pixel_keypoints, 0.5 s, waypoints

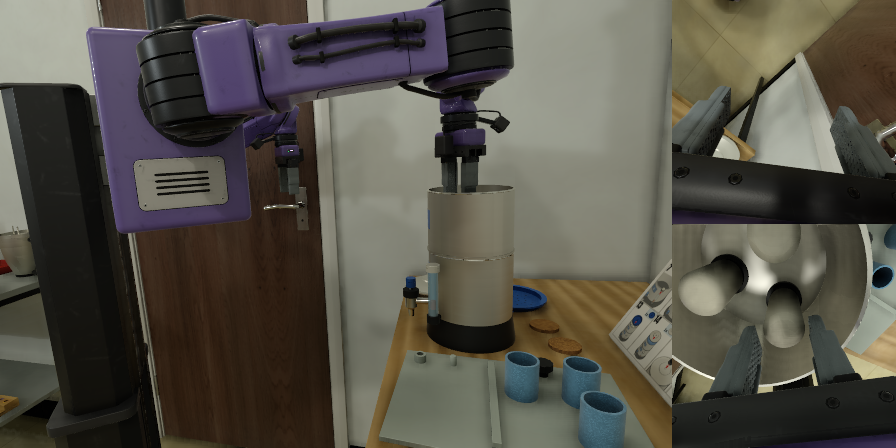R 245 -60 761, 6 98 17, 35 14 -93, 46. L -135 -101 1110, 5 98 17, -37 -14 92, 94. Base. Camera 398, -6 -98 -17

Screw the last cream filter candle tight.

R621359499607451481636452519 L450384500 B500500500
